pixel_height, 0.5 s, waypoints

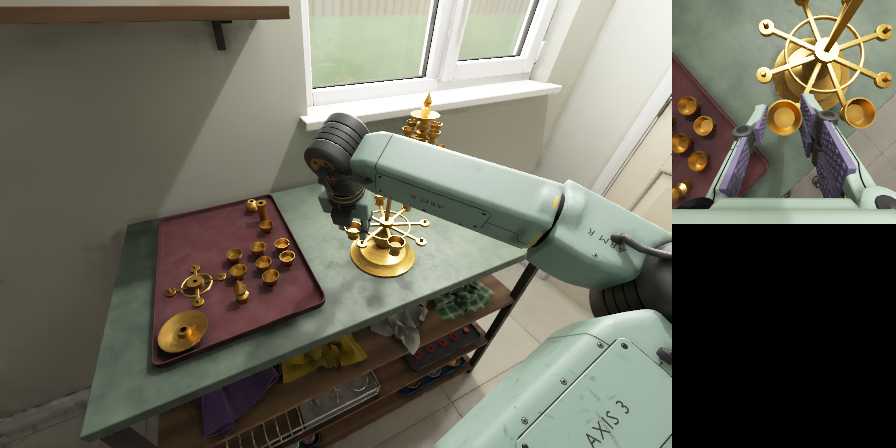R 36 365 460, 14 88 46, 95 1 -30, 35. Base. Camera 521, 0 62 79, 100 0 0

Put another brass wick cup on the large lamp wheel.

R362223158500500500490 B500500500
